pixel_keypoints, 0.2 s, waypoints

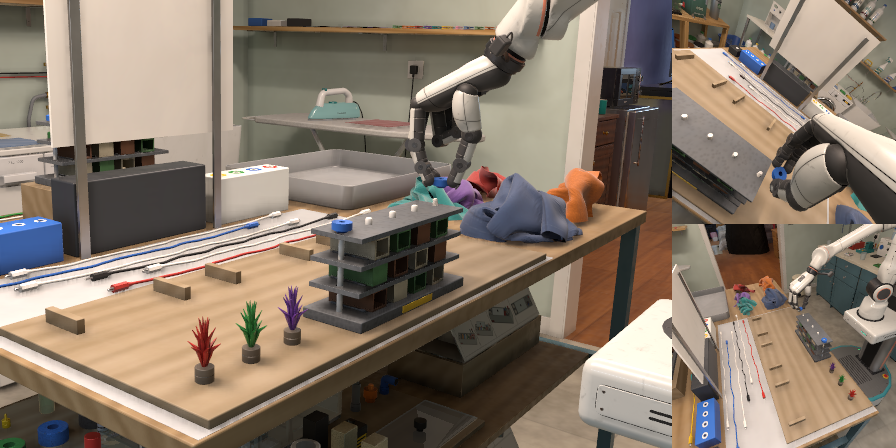R 167 -79 1231, -4 97 23, -83 -16 54, 17, tips 21 44 177, 34 82 179, 9 84 178, -15 61 79, -31 59 72. Base. Camera 1233, 3 -97 -23

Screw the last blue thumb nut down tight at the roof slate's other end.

R607313499609427502596425495t502513497i498494497m500494498r500500500l501500500 B500500500
